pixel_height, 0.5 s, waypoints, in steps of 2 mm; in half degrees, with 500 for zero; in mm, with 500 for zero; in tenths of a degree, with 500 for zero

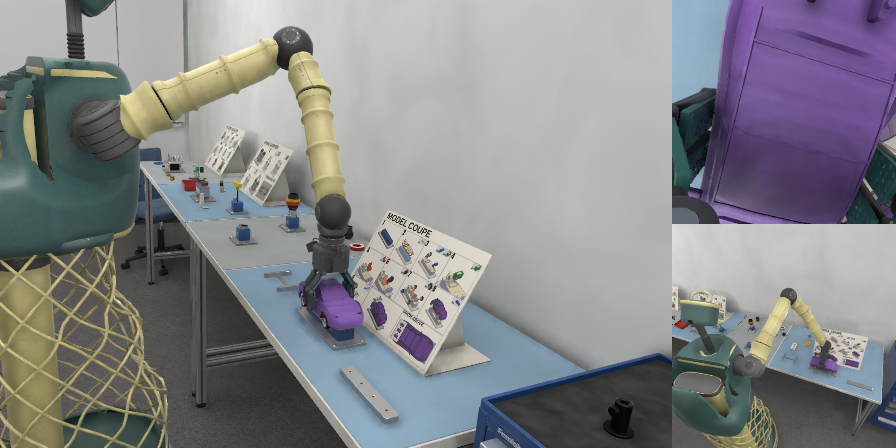R 13 553 1297, 0 100 0, 90 -1 43, 94. Base. Camera 1472, 1 26 97, 100 -6 0

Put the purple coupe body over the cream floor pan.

R328300458500500500488 B500500500
